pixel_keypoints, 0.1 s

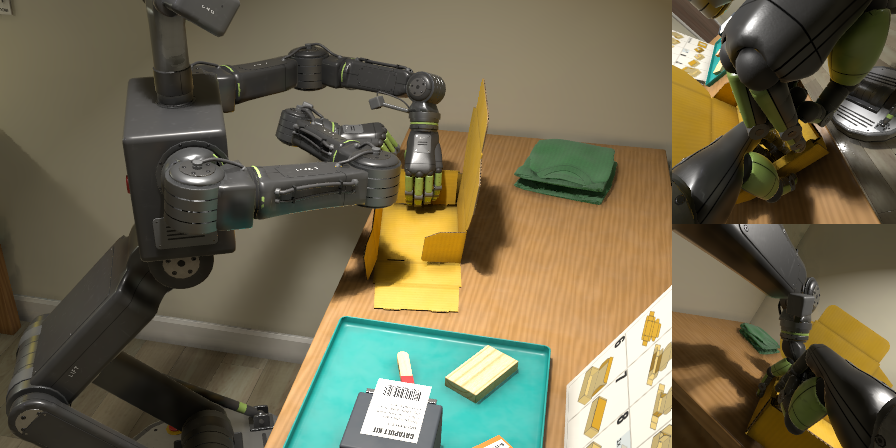R 111 -127 1796, 56 65 51, 82 -50 -26, 0, tips 21 44 80, 18 48 125, 6 44 75, -10 40 67, -23 39 60. L 164 -64 1821, 1 76 65, 9 -65 76, 25, tips 15 -27 124, 22 -67 126, 4 -67 125, -13 -67 121, -28 -69 109. Base. Camera 1732, -2 -86 -50

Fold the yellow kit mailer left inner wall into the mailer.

R519351502t501500501i499500500m500500500r500500500 L578385500576446499575462501t500497500i499502500m499501500r500506500l500506500 B500500500
